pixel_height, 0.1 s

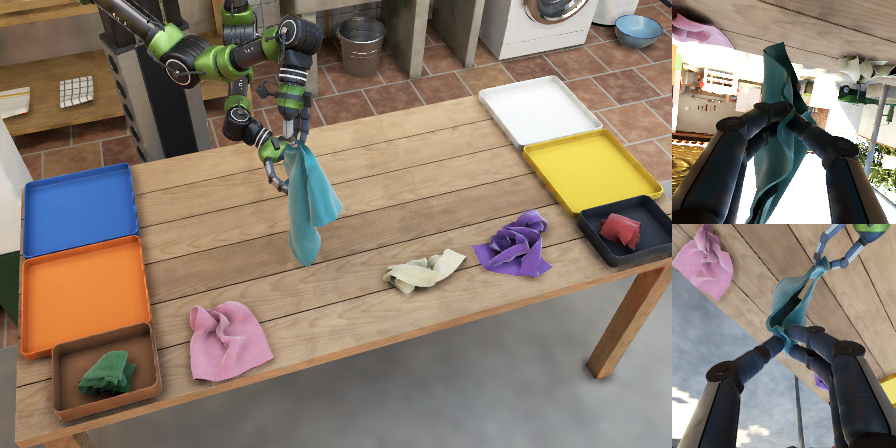R -96 939 1108, 3 100 -4, 31 3 95, 3, tips 0 -9 145, 12 12 147, -12 11 146. L -134 1198 1218, 37 38 -85, 90 7 43, 0, tips 0 8 146, 12 -4 148, -12 -5 148. Base. Camera 1393, 0 74 67, 100 0 0

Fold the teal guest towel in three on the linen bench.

R299145446495495496497t500508497i500494498m500493497 L287168233500501516500t500489495i500509496m500508497 B500500500
